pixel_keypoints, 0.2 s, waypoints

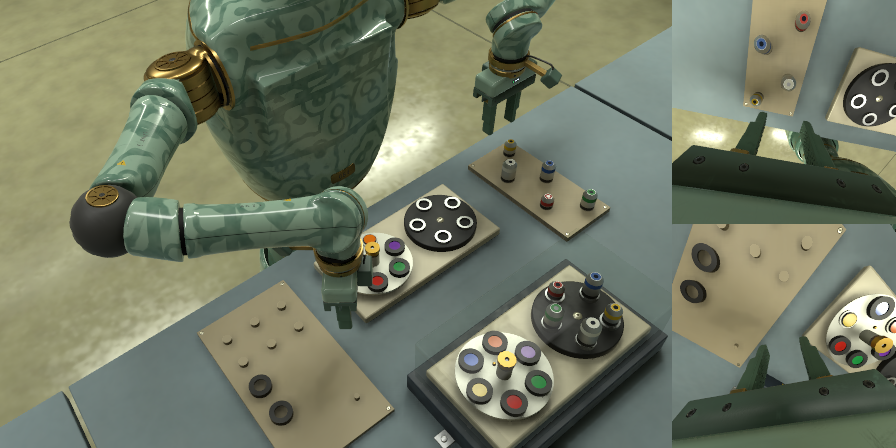R 16 132 980, 8 66 74, 5 -75 66, 43. L 312 -197 1193, 8 66 74, -81 48 -34, 47. Camera 1764, -8 -67 -74

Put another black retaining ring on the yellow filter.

R483585479491683479490627483
